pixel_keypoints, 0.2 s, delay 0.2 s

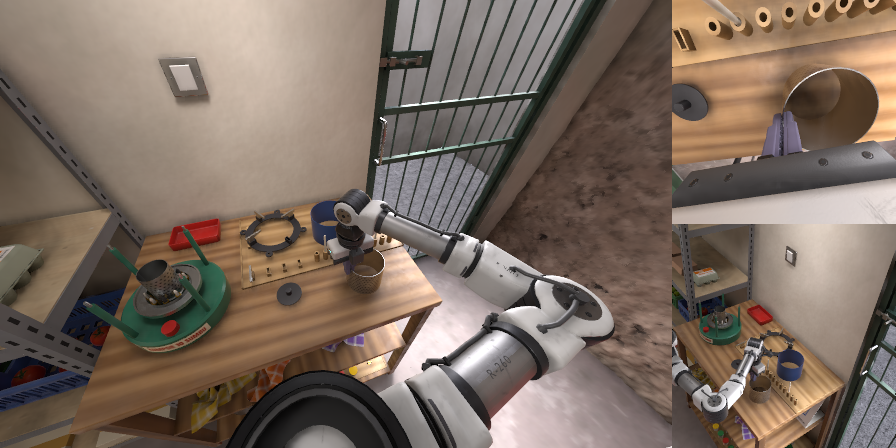R 38 128 638, 1 73 68, 92 -28 29, 2. Base. Camera 614, 0 -73 -68

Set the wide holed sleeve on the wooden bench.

R514523502507568499518563504 B500500500
